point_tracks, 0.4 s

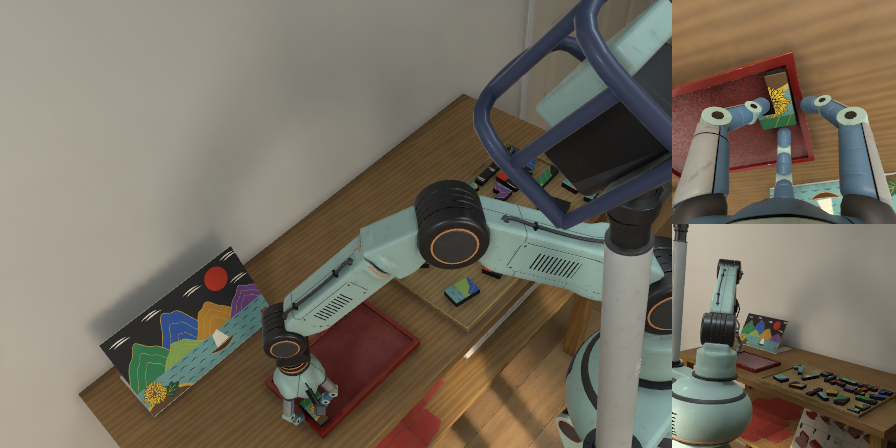R -54 350 1322, 14 67 73, -99 8 12, 41, tips 0 -27 147, 26 15 147, -24 14 147. Base. Camera 1221, -13 -68 -73
0: (296.5, 370.0, 1.235)
1: (322.7, 400.9, 1.318)
2: (292.1, 402.4, 1.325)
3: (0.000, -0.027, 0.147)
4: (0.026, 0.015, 0.147)
5: (-0.024, 0.014, 0.147)
base: (0.000, 0.000, 0.000)

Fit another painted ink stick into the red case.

0: (301.5, 358.0, 1.225)
1: (332.1, 389.6, 1.308)
2: (292.5, 391.5, 1.317)
3: (0.000, -0.037, 0.147)
4: (0.032, 0.019, 0.147)
5: (-0.032, 0.019, 0.147)
